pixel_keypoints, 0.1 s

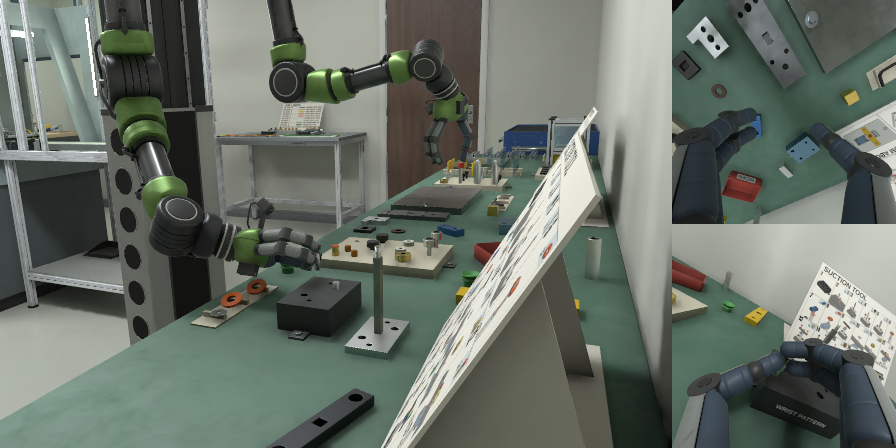R -25 48 843, 93 8 -37, -31 -39 -87, 0, tips 0 -8 129, 12 5 130, -12 9 131. L 276 -163 1319, 3 97 23, 90 -13 43, 60, tips 0 39 146, 12 -38 146, -12 -38 146. Base. Camera 313, -3 -97 -23

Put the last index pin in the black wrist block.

R416539498484554493480548493t500502499i500500500m500496497 L613323500624397499600400501t500499500i500500500m500500500
